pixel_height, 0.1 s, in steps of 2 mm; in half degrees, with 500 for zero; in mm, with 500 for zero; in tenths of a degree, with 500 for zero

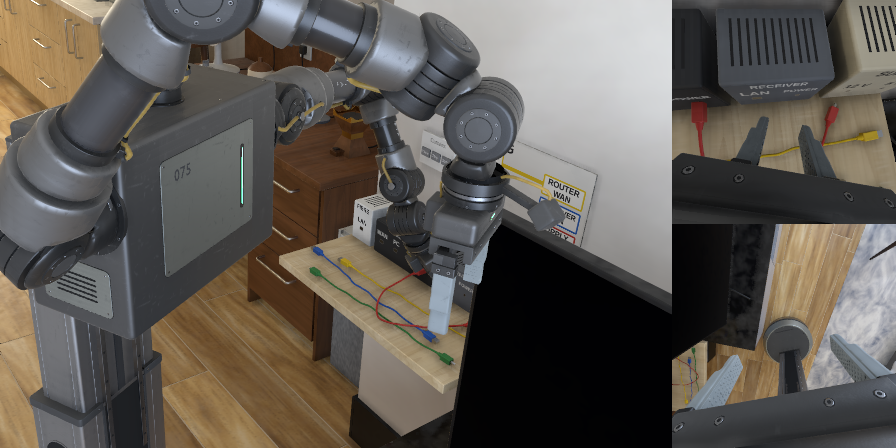R 163 449 716, 0 100 0, -45 0 -89, 110. L 298 903 1494, 48 86 18, 33 1 -95, 39. Base. Camera 1781, 3 46 89, 100 -6 0

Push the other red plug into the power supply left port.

R456294666500500500500 L450290434500509500497
